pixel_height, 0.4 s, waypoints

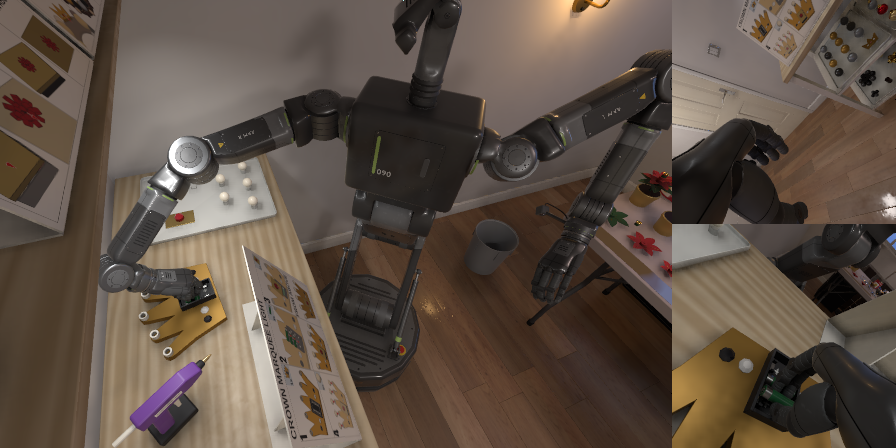R -369 848 464, 0 100 0, 90 0 44, 10, tips 15 36 124, 24 60 125, 6 61 125, -10 43 56, -22 42 51. L 580 734 441, 14 89 -42, 85 11 52, 60, tips 15 -9 124, 21 -84 125, 4 -84 125, -12 -85 122, -27 -84 111. Base. Camera 896, 4 75 66, 100 -5 0

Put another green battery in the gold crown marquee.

R185293046500500500490t501510497i499495499m500497499r500500500l500500500 L546288162t500500500i500500500m500500500r500499500l499497498 B500500500
